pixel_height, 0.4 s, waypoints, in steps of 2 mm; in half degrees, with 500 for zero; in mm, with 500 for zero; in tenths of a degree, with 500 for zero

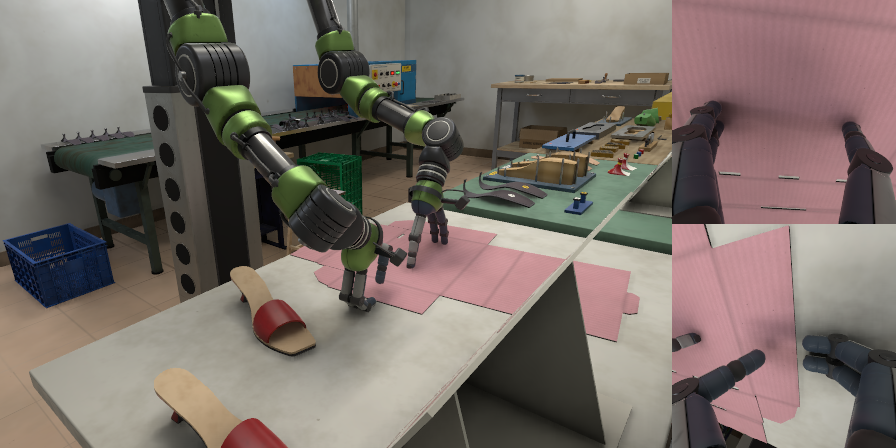R 54 404 743, 19 94 28, -54 34 -77, 36, tips 0 -27 129, 12 26 131, -12 26 131. L 181 397 919, 0 100 0, -57 0 -82, 126, tips 0 75 145, 12 -75 146, -12 -75 146. Base. Camera 1213, -1 34 94, 100 4 0

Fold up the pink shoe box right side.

R375292403501500500501t500500500i500500499m500501499 L425250406500500500500t500499500i500503500m500503501 B500500500
